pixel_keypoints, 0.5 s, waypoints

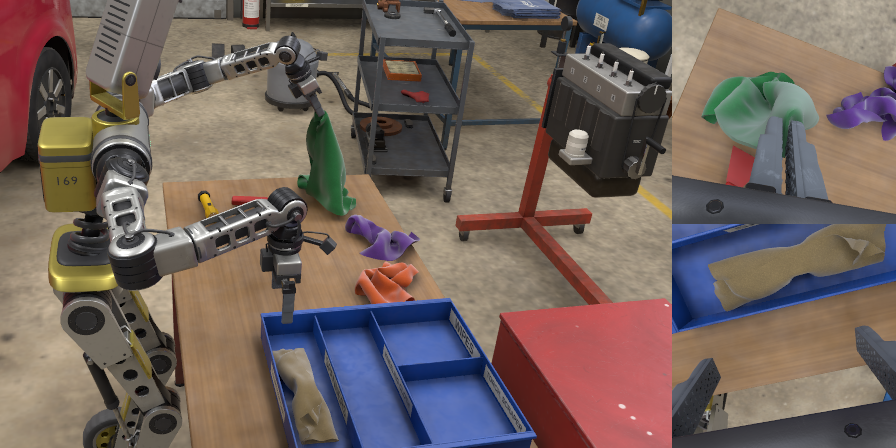R -108 150 1554, -8 87 49, 23 49 -84, 110. L -49 -325 2237, 39 70 60, 37 48 -80, 5. Base. Camera 1130, 7 -87 -49

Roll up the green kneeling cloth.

R448535500440585500451641500 L463247473483303472479296476 B500500500
